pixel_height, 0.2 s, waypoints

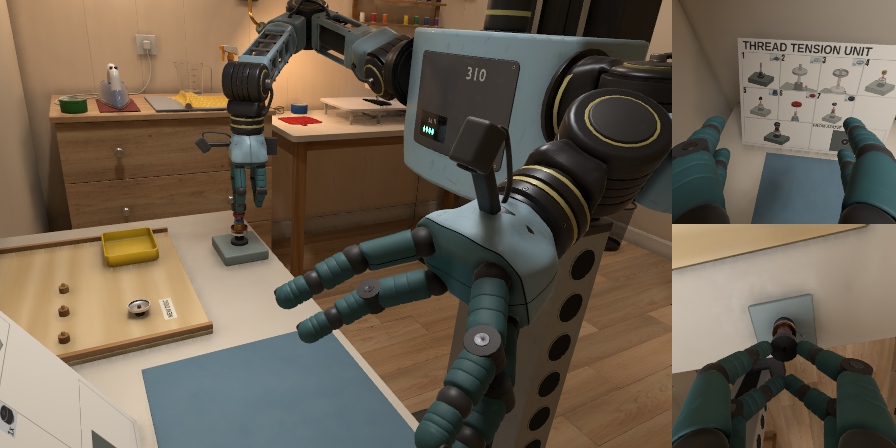R -148 323 860, 0 100 0, -30 0 95, 21, tips 19 -19 131, 19 19 131, -19 6 127, -19 -5 127. L 26 178 220, -74 47 -49, -55 0 83, 112, tips 19 66 131, 19 -66 131, -19 -66 131, -19 66 131. Base. Camera 428, 2 38 92, 100 -6 0

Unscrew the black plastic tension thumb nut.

R246199106500444500485t500516494i500476490m500490494r500510494 L364366250 B500500500
